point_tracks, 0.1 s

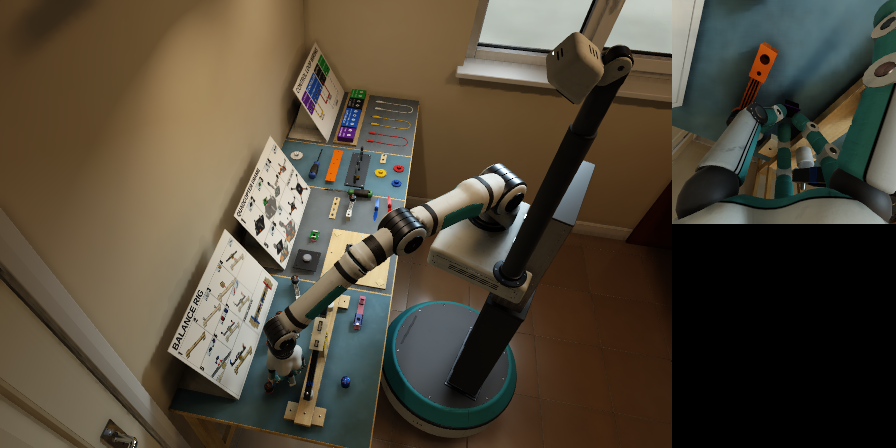R -146 443 1377, -1 65 76, 87 38 -32, 15, tips 0 -8 147, 111 -36 130, 11 16 150, -12 16 147, -19 -6 146. Base. Camera 1378, 1 -65 -76
0: (283.0, 353.7, 1.286)
1: (281.2, 368.4, 1.383)
2: (291.1, 374.2, 1.371)
3: (0.000, -0.008, 0.147)
4: (0.111, -0.036, 0.130)
5: (0.011, 0.016, 0.150)
6: (-0.012, 0.016, 0.147)
7: (-0.019, -0.006, 0.146)
base: (0.000, 0.000, 0.000)

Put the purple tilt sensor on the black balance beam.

0: (281.3, 350.6, 1.266)
1: (281.7, 367.0, 1.360)
2: (287.5, 370.4, 1.354)
3: (0.000, -0.005, 0.145)
4: (0.112, -0.037, 0.129)
5: (0.009, 0.012, 0.148)
6: (-0.011, 0.016, 0.147)
